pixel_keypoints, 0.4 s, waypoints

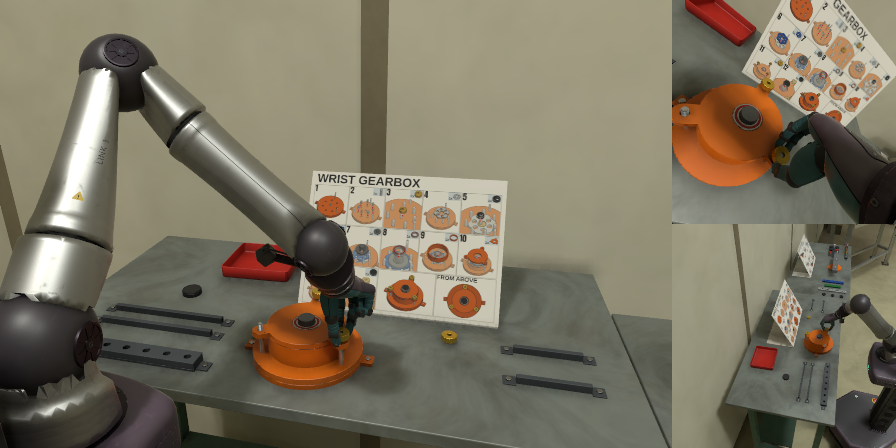R 7 184 900, 1 93 36, 35 -35 87, 23, tips 14 27 125, 24 64 126, 6 65 125, -9 40 59, -21 40 53. Base. Camera 586, -1 -93 -36

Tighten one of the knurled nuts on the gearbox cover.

R503565500506672494501647506t501496500i500505500m500504500r500500501l500500500 B500500500
